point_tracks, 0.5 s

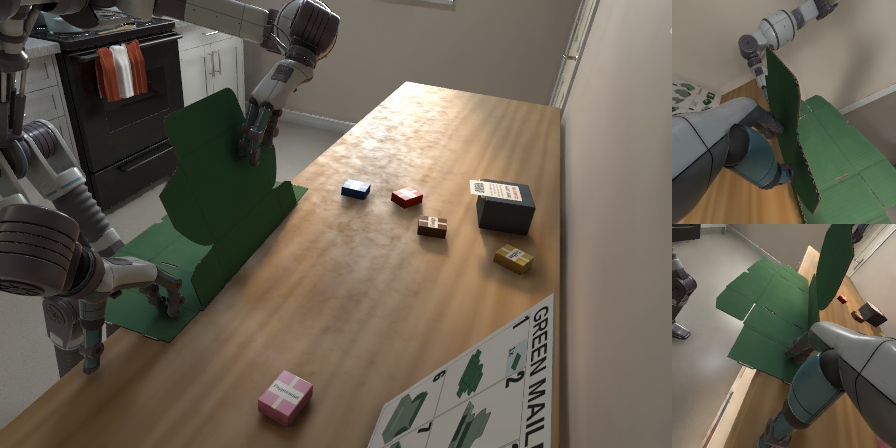R -313 163 732, -6 86 51, 45 -43 78, 119, tips 21 -14 152, 30 129 154, 7 131 154. L -147 -170 991, -20 81 54, 34 -46 82, 65, tips 21 -45 153, 32 -131 153, 6 -130 154. Base. Camera 1416, 7 -85 -52
0: (117.3, 266.2, 0.671)
1: (92.0, 359.5, 0.678)
2: (163.8, 304.2, 0.786)
3: (0.021, -0.014, 0.152)
4: (0.030, 0.129, 0.154)
5: (0.007, 0.131, 0.154)
10: (271.2, 84.8, 0.925)
11: (273.0, 134.6, 1.026)
12: (254.0, 147.9, 0.956)
13: (0.021, -0.045, 0.153)
14: (0.032, -0.131, 0.153)
15: (0.006, -0.130, 0.154)
base: (0.000, 0.000, 0.000)

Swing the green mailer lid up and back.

0: (119.3, 269.6, 0.676)
1: (91.0, 362.5, 0.679)
2: (163.0, 309.2, 0.790)
3: (0.022, -0.014, 0.152)
4: (0.030, 0.130, 0.153)
5: (0.007, 0.124, 0.156)
10: (236.6, 97.4, 0.882)
11: (245.1, 149.0, 0.982)
12: (223.1, 164.2, 0.912)
13: (0.021, -0.046, 0.153)
